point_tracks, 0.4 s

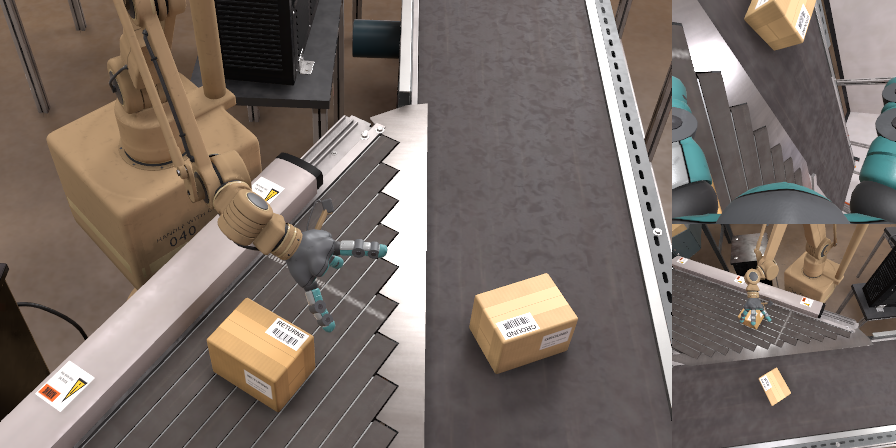R 22 98 1504, 80 50 34, 22 28 -93, 133, tips 0 -90 114, 78 45 113, -78 45 113. Camera 1417, -1 -66 -75
0: (291.9, 245.0, 1.463)
1: (338.1, 264.3, 1.575)
2: (358.0, 294.4, 1.432)
3: (0.000, -0.090, 0.114)
4: (0.078, 0.045, 0.113)
5: (-0.078, 0.045, 0.113)

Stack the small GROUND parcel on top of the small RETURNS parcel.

0: (334.0, 253.4, 1.463)
1: (380.3, 254.7, 1.577)
2: (398.6, 306.8, 1.451)
3: (0.000, -0.090, 0.113)
4: (0.079, 0.045, 0.113)
